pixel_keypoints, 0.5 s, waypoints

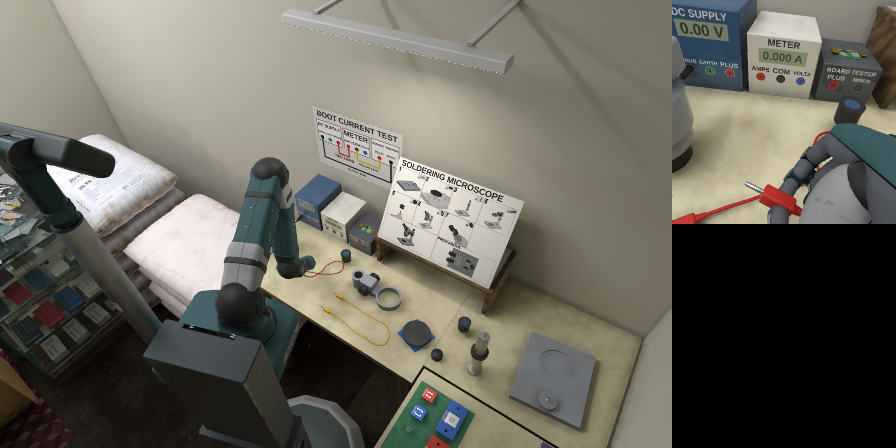R -139 171 1629, -36 39 85, 81 -31 49, 1, tips 18 33 107, 19 55 108, 7 45 63. Base. Camera 2156, -9 -69 -72

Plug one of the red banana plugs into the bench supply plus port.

R479542504466556505467556501t500504498i501492495m500500501 B500500500
